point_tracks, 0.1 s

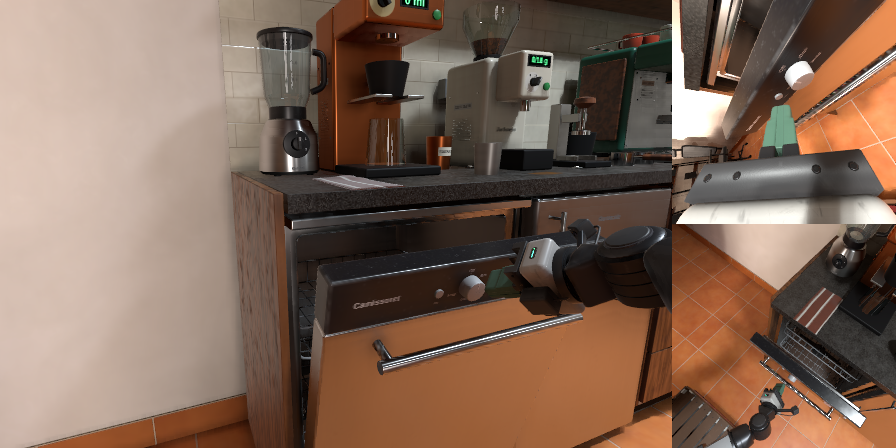R 239 88 563, -50 23 84, 72 65 25, 0. Camera 988, -1 -98 -21
0: (581.3, 272.6, 0.463)
1: (492.7, 278.1, 0.560)
2: (501.0, 286.5, 0.565)

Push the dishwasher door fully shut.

0: (592.3, 286.3, 0.480)
1: (504.9, 281.4, 0.581)
2: (512.1, 289.9, 0.586)
